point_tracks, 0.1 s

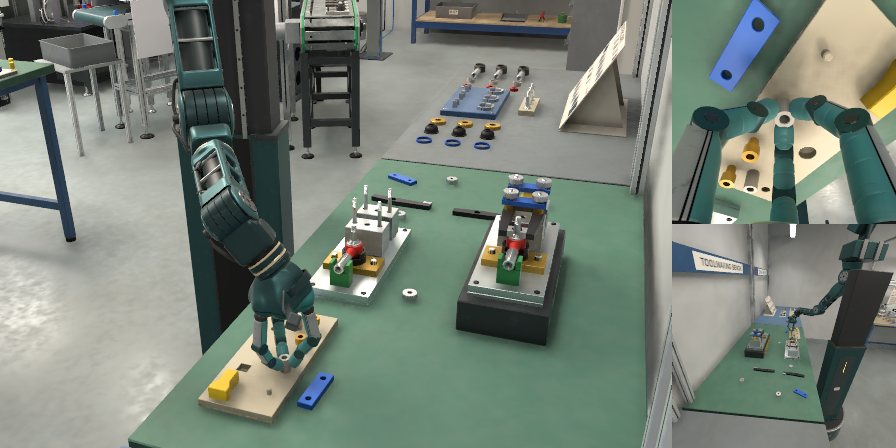R -79 204 1110, 2 90 43, -96 -10 24, 12, tips 0 -14 152, 12 7 153, -13 7 152. Base. Camera 699, -2 -90 -43
0: (279.8, 288.3, 1.059)
1: (293.6, 357.4, 1.106)
2: (274.0, 354.5, 1.114)
3: (0.000, -0.014, 0.152)
4: (0.012, 0.007, 0.153)
5: (-0.013, 0.007, 0.152)
base: (0.000, 0.000, 0.000)

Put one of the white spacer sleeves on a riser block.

0: (279.8, 288.2, 1.059)
1: (290.0, 356.7, 1.108)
2: (277.6, 354.9, 1.113)
3: (0.000, 0.001, 0.143)
4: (-0.008, -0.005, 0.139)
5: (0.007, -0.003, 0.140)
